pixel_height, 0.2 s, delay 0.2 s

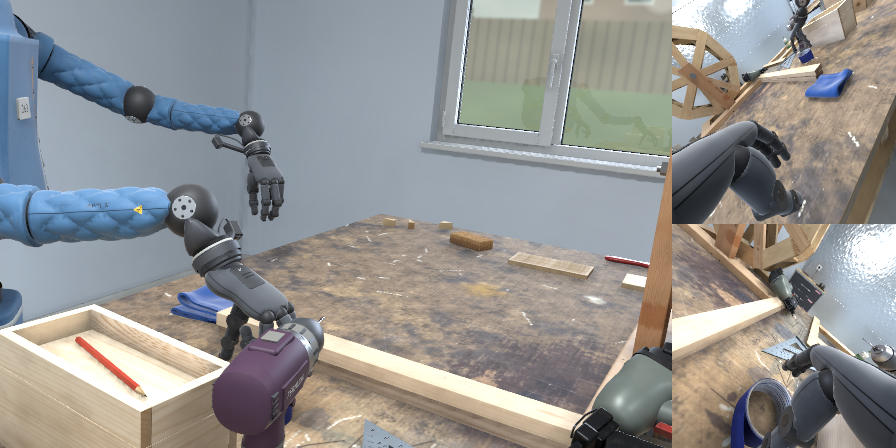R -70 376 794, 4 100 -2, 88 -5 -47, 96, tips 17 -13 122, 29 104 124, 6 107 124, -13 40 67. L -154 328 1502, 0 100 0, -58 0 81, 42, tips 17 -17 124, 26 -76 125, 6 -76 125, -13 -41 67. Camera 453, 2 22 97, 100 -7 0

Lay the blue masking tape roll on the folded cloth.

R260388038t500500501i500501499m500500500r500500500 L260211125500500500501t500500500i500500500m500500500r500500500
